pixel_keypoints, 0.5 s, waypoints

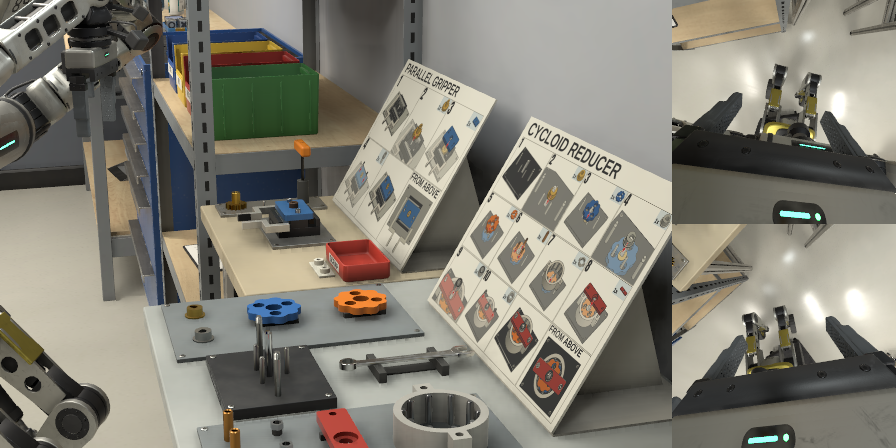R -381 -164 1784, 1 96 29, -13 29 -95, 110. L -440 -258 2084, 1 96 29, -13 29 -95, 110. Base. Camera 584, -1 -96 -29

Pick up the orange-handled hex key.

B509500526
